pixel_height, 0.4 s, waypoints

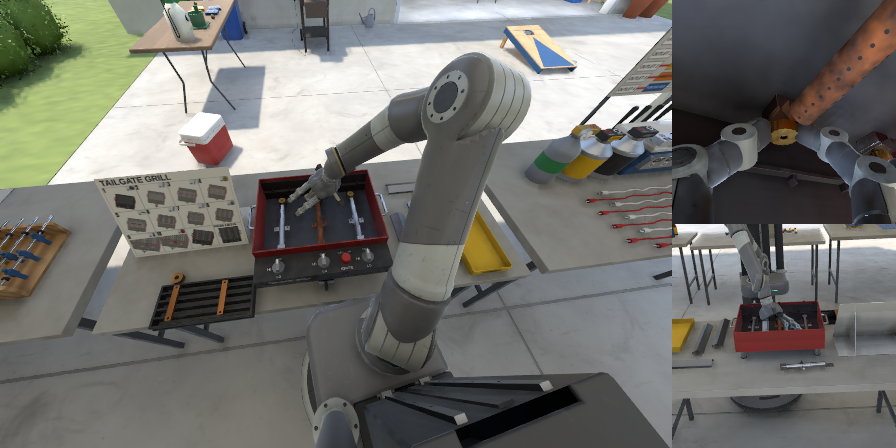R -77 682 612, -32 90 29, -80 -10 -59, 17, tips 0 -22 174, 30 107 169, 0 19 177, -30 108 170. Base. Head -15 55. Camera 774, 0 82 57, 100 0 0

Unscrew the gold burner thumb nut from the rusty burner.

R316196094499482501485t500532483i500489506m500452469r500491506 B500500500 E499500
